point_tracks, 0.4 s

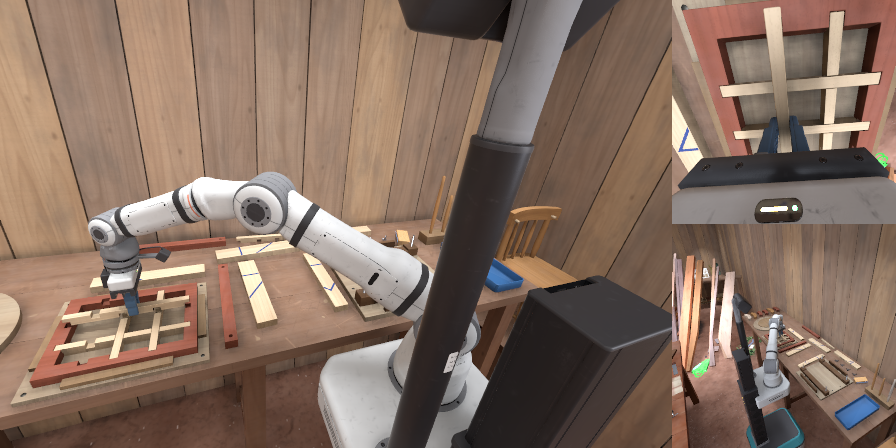R -501 206 782, -8 90 44, 37 44 -82, 15. Base. Camera 626, 9 -90 -43
0: (122.9, 265.7, 0.729)
1: (134.2, 301.6, 0.796)
2: (131.9, 310.9, 0.767)
base: (0.000, 0.000, 0.000)

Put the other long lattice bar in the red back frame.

0: (124.0, 269.3, 0.733)
1: (135.1, 305.3, 0.798)
2: (133.3, 312.8, 0.775)
